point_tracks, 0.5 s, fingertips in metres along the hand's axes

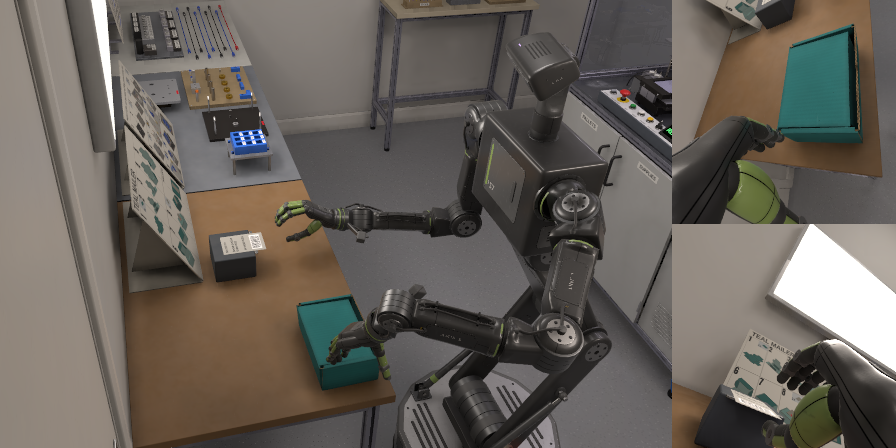R -137 16 1936, -87 49 -1, -41 -73 -54, 44, tips 15 17 124, 21 76 125, 4 76 126, -12 77 122, -27 79 109. L 58 295 1498, 9 86 51, 78 26 -57, 96, tips 15 12 123, 21 -104 125, 4 -106 125, -12 -107 122, -28 -104 102. Base. Camera 1278, 4 -80 -60
0: (323.0, 207.1, 1.937)
1: (289.8, 237.4, 1.953)
2: (279.2, 220.2, 1.918)
3 thumb: (0.015, 0.017, 0.124)
4 index: (0.021, 0.076, 0.125)
5 middle: (0.004, 0.076, 0.126)
6 ring: (-0.012, 0.077, 0.122)
7 little: (-0.027, 0.079, 0.109)
10: (358.6, 318.2, 1.437)
11: (385.3, 373.5, 1.465)
12: (341.2, 353.0, 1.532)
13 thumb: (0.015, 0.012, 0.123)
14 index: (0.021, -0.104, 0.125)
15 middle: (0.004, -0.106, 0.125)
16 ring: (-0.012, -0.107, 0.122)
17 little: (-0.028, -0.104, 0.102)
base: (0.000, 0.000, 0.000)

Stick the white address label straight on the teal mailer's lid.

0: (300.3, 217.0, 1.934)
1: (266.2, 245.6, 1.947)
2: (257.4, 232.0, 1.919)
3 thumb: (0.015, 0.024, 0.125)
4 index: (0.021, 0.070, 0.126)
5 middle: (0.004, 0.070, 0.126)
6 ring: (-0.012, 0.068, 0.122)
7 little: (-0.027, 0.070, 0.109)
10: (358.2, 318.5, 1.437)
11: (384.9, 373.8, 1.465)
12: (340.9, 353.4, 1.531)
13 thumb: (0.014, 0.012, 0.123)
14 index: (0.021, -0.105, 0.125)
15 middle: (0.004, -0.106, 0.126)
17 little: (-0.028, -0.105, 0.102)
